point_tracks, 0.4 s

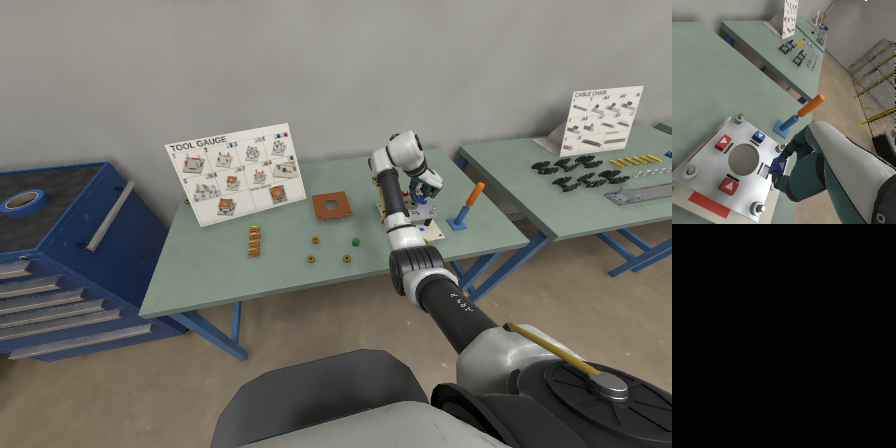R 276 -90 744, 0 66 75, 98 -15 14, 9, tips 15 30 124, 15 63 125, 7 45 62, -10 42 56, -22 41 51. Base. Head -12 48. Camera 1502, 0 -66 -75
0: (429.8, 165.1, 0.654)
1: (414.1, 196.6, 0.742)
2: (422.2, 195.4, 0.746)
3: (0.015, 0.030, 0.124)
4: (0.015, 0.063, 0.125)
5: (0.007, 0.045, 0.062)
6: (-0.010, 0.042, 0.056)
7: (-0.022, 0.041, 0.051)
base: (0.000, 0.000, 0.000)
head: (-0.210, 0.838)

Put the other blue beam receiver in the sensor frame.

0: (429.3, 170.4, 0.666)
1: (415.1, 200.6, 0.754)
2: (420.6, 199.8, 0.757)
3: (0.016, 0.046, 0.119)
4: (0.017, 0.048, 0.120)
6: (-0.010, 0.043, 0.056)
7: (-0.021, 0.041, 0.052)
base: (0.000, 0.000, -0.002)
